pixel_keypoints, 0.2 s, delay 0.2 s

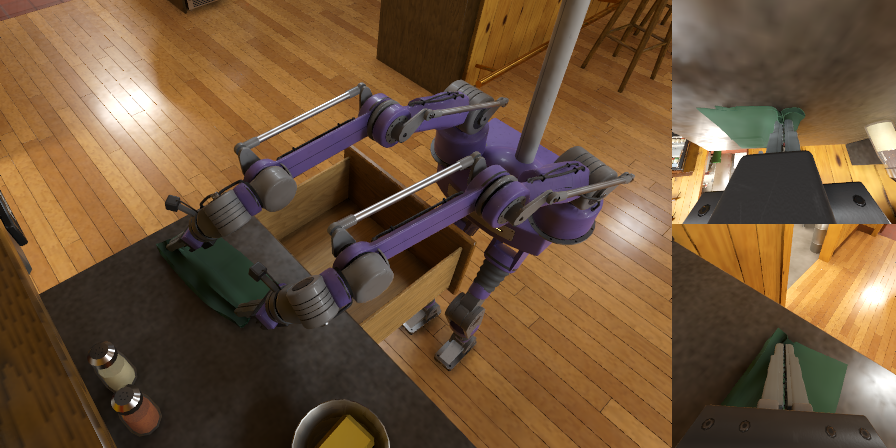R -368 47 1084, -67 28 69, 32 -72 61, 2. L -192 176 981, -64 19 74, -48 65 -59, 2. Camera 1149, 1 -64 -77

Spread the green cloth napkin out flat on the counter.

R364503497336529499340521495 L439616495404626497409617494
